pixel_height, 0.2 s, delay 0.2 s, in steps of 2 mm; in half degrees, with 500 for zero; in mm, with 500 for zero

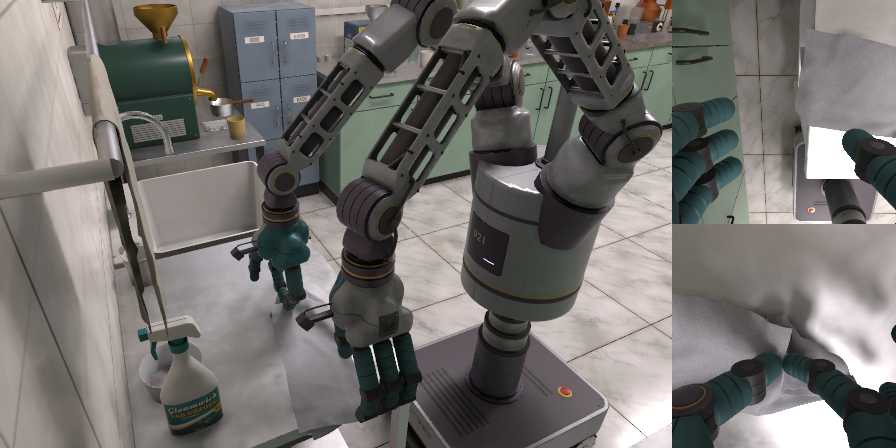R -130 784 941, -2 100 3, -49 -4 87, 0, tips 0 -17 232, 37 124 232, 0 10 236, -37 124 232. L 49 695 611, 0 100 -1, -42 1 91, 114, tips 0 79 232, 37 -63 235, 0 -63 235, -37 -62 235. Camera 1695, 0 52 86, 100 0 0

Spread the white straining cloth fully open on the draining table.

R282287455501500500500t500512495m500482492r500500500 L358362501501499501466t500482500i500519500m500519500r500519500
